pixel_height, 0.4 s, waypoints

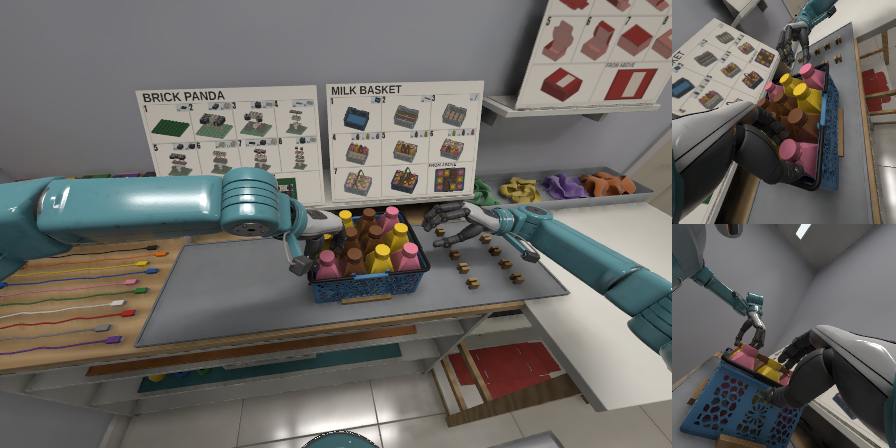R 228 378 358, -83 55 -10, -55 -82 14, 44, tips 15 17 124, 21 76 126, 4 76 125. L -19 366 285, 2 100 1, -67 2 -74, 44, tips 15 -17 124, 21 -76 126, 4 -76 125. Camera 513, 0 69 72, 100 0 0

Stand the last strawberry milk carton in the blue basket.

R433233135500500500499t500500500i500500500m500500500 L325251161500500500501t500500500i500500500m500500500
